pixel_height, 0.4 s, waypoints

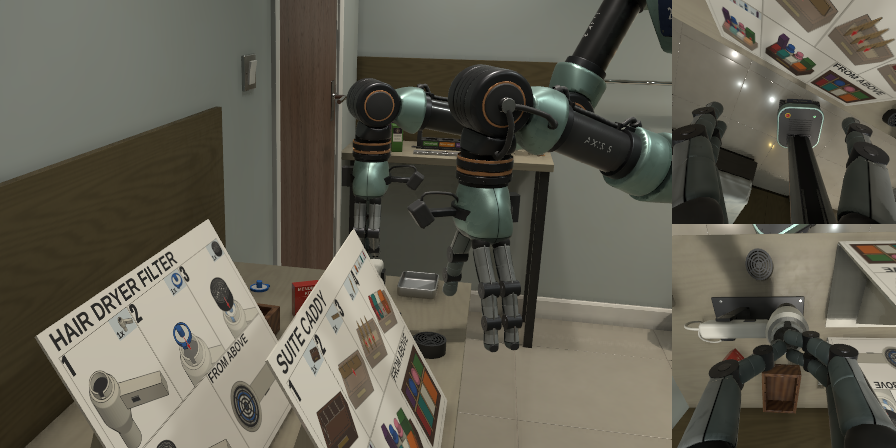R 60 380 1130, 1 100 1, -17 1 -99, 0, tips 0 -6 141, 12 8 144, -12 9 144. L 162 329 767, 0 100 0, -22 0 98, 126, tips 0 75 145, 12 -74 147, -12 -74 147. Base. Camera 581, 0 29 96, 100 -2 0

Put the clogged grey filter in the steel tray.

R363246201500505501511t500492504i500506503m500504503 L473307252 B500500500
